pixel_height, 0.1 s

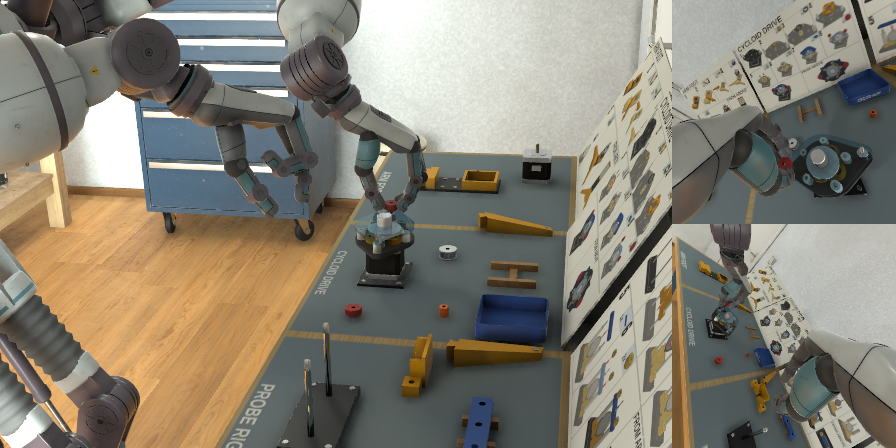R -81 432 1179, 30 95 -13, 85 -20 48, 11, tips 22 36 153, 23 81 155, 9 54 92. L 68 580 1546, 0 100 1, -100 0 -9, 17, tips 22 -39 152, 33 -76 154, 9 -76 154. Base. Camera 691, -1 37 93, 100 4 0

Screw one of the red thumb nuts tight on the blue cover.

R284194258500500500501t500499500i500500500m499500500 L390197112498551501485t500487496i499507498m500506497 B500500500
